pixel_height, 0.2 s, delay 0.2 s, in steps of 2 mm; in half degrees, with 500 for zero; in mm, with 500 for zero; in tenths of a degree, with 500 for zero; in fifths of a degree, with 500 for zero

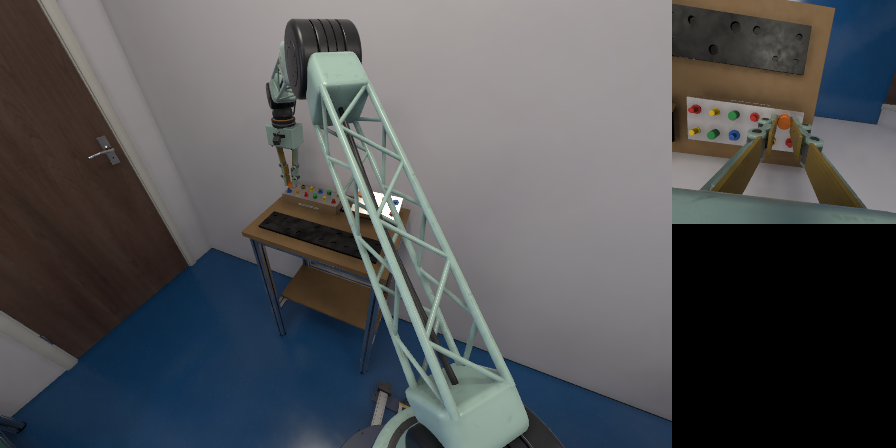R -198 527 953, 0 100 0, -92 0 40, 26. Base. Head -21 39. Camera 1523, 0 63 78, 100 0 0

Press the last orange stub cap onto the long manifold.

R300176496501500499497 B500500500 E500500
